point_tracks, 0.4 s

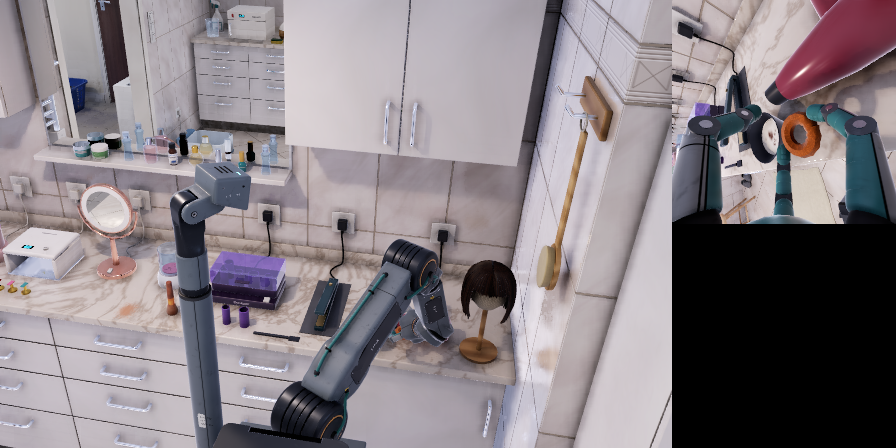R 202 305 1871, -22 14 96, 14 98 -11, 59, tips 0 -37 147, 33 18 146, -33 18 146. Camera 1267, 3 -87 -49
0: (416.2, 325.4, 1.755)
1: (400.2, 311.4, 1.875)
2: (404.3, 337.7, 1.867)
3: (0.000, -0.037, 0.147)
4: (0.033, 0.018, 0.146)
5: (-0.033, 0.018, 0.146)

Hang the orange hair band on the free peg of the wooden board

0: (418.7, 301.1, 1.689)
1: (406.6, 291.7, 1.813)
2: (413.1, 318.1, 1.798)
3: (0.000, -0.038, 0.147)
4: (0.032, 0.018, 0.146)
5: (-0.032, 0.018, 0.147)
